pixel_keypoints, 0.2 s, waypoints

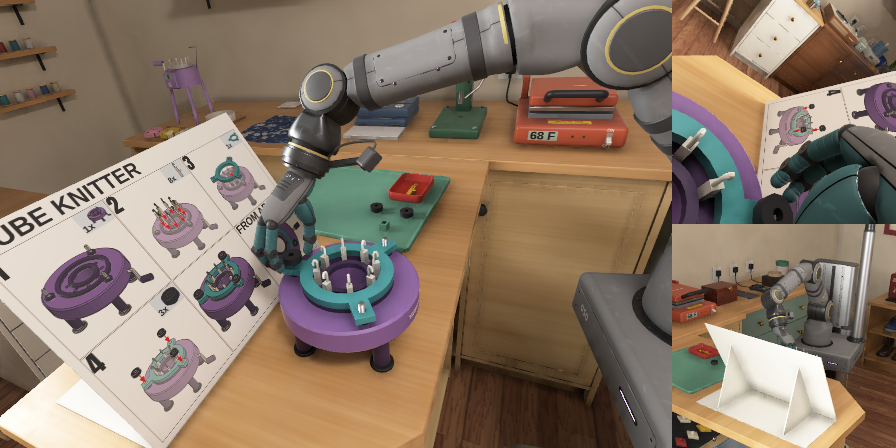R -59 43 524, 11 84 53, -76 41 -50, 36, tips 13 15 105, 18 64 106, 3 63 105. Base. Camera 425, -11 -85 -52

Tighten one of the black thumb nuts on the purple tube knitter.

R440427502471533499440557503t500502500i500498500m500499500 B500499500
